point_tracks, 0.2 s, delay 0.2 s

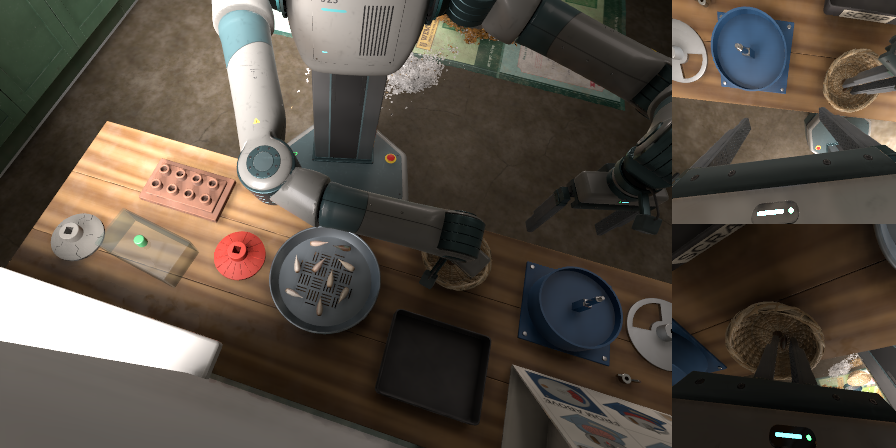R 258 65 879, 23 17 96, -67 -68 28, 21. L 454 4 768, -3 40 92, -100 -5 -1, 128. Base. Camera 851, 2 -40 -91
0: (452.7, 245.7, 0.764)
1: (456.4, 258.4, 0.873)
2: (442.7, 245.7, 0.884)
10: (606.2, 196.7, 0.658)
11: (528.4, 223.2, 0.767)
12: (603.2, 226.8, 0.768)
base: (0.000, 0.000, 0.000)

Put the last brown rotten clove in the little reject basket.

0: (454.1, 242.4, 0.751)
1: (458.3, 256.4, 0.859)
2: (445.2, 242.9, 0.871)
10: (606.1, 196.7, 0.658)
11: (528.4, 223.2, 0.767)
12: (603.2, 226.8, 0.768)
